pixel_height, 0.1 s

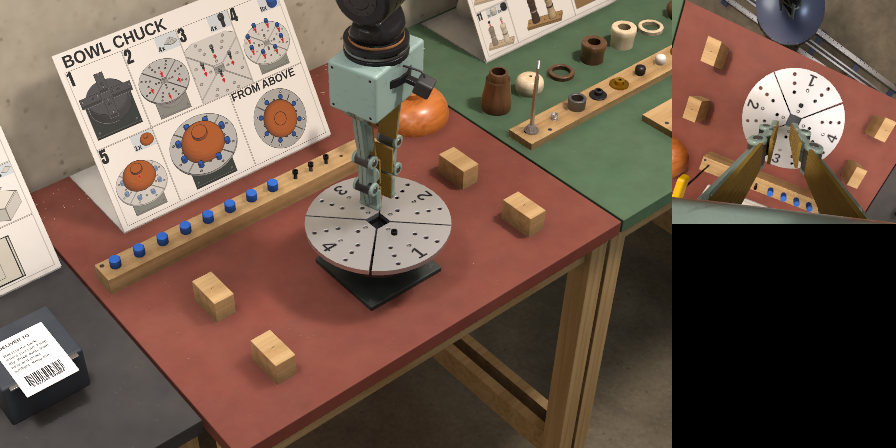R 35 1052 1296, 1 100 0, -60 0 -80, 24. Camera 1192, -2 65 76, 100 3 0

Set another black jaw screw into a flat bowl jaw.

R362166139500464500497
